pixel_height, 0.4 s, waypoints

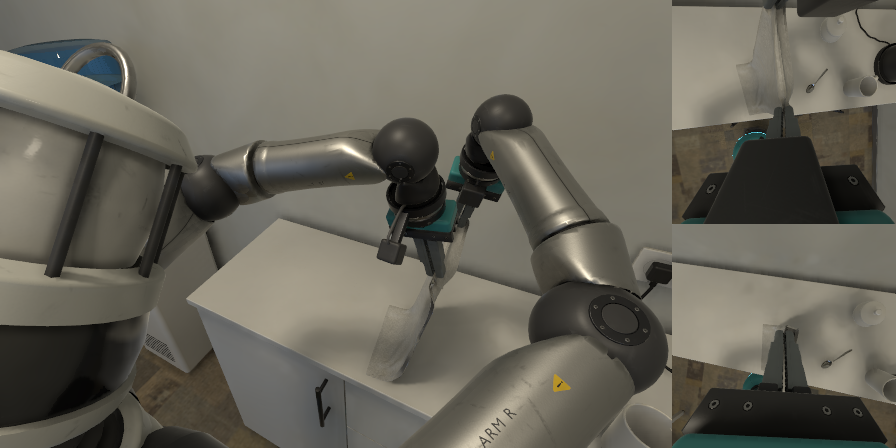R 211 367 517, 3 92 38, 91 13 -39, 3. L 137 365 386, 31 93 19, 86 -18 -48, 3. Camera 676, -2 58 81, 100 4 0

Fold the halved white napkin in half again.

R457183379505498501502 L425227381497503495502
